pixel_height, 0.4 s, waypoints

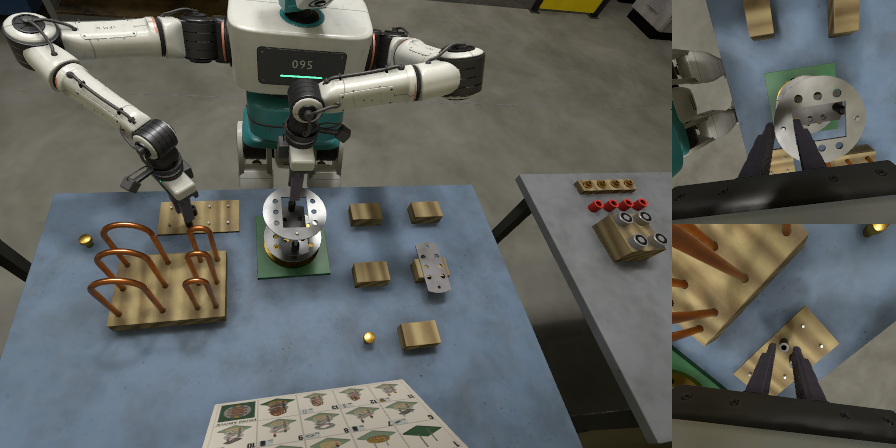R -273 802 510, 1 100 0, -72 0 70, 27. L 0 692 532, -3 100 -2, 14 -2 -99, 32. Base. Camera 872, 12 84 53, 99 -15 0

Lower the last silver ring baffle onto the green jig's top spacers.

R184211070 L294191172503499504489 B500500500
